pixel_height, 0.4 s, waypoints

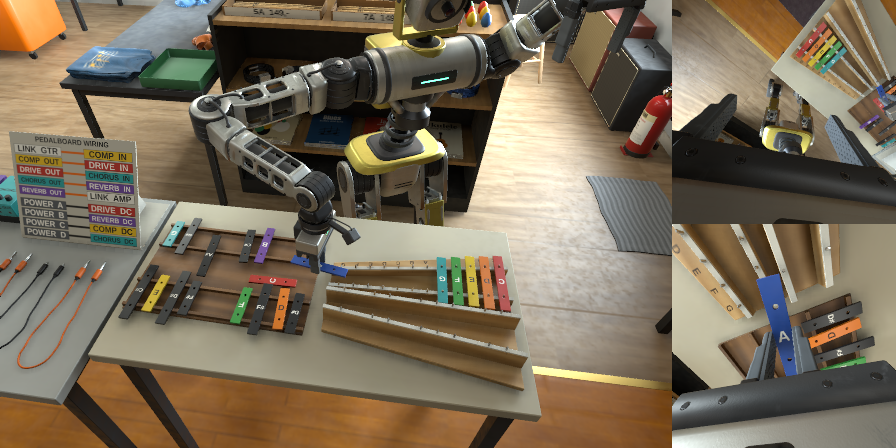R -42 740 626, 0 100 0, -32 0 -95, 21. L 437 315 750, 0 100 0, -94 0 -34, 110. Base. Camera 852, 0 70 71, 100 0 0

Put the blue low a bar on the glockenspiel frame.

R352261112500565500479 L587048538 B500500500
